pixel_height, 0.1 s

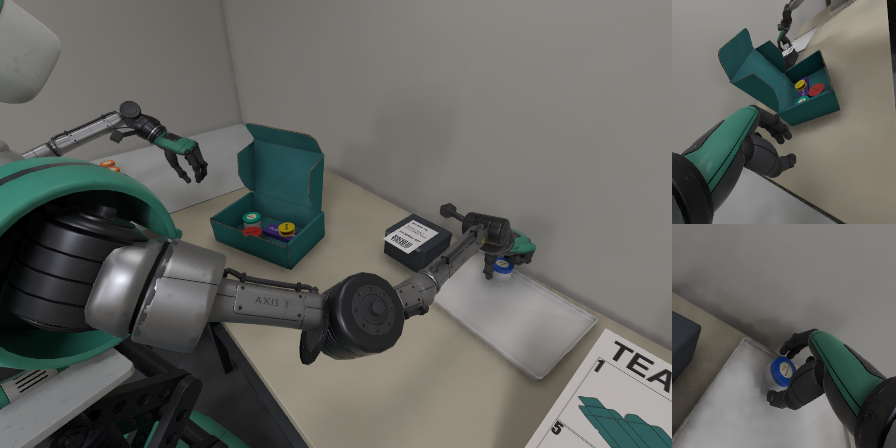R 368 541 607, 16 98 11, 80 -19 57, 62, tips 15 8 124, 23 84 125, 6 85 125, -10 40 66, -21 39 59. L -415 453 896, 20 98 -4, -96 21 18, 23, tips 15 -28 125, 23 -65 126, 6 -66 126, -10 -40 66, -22 -39 60. Base. Camera 576, -1 57 82, 100 2 0

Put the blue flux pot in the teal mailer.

R499265033500500500479t500512500i500488500m500488500r500500500l500500499 L192177123500500500501t500500500i500500500m500500500r500500500l501500500 B500500500
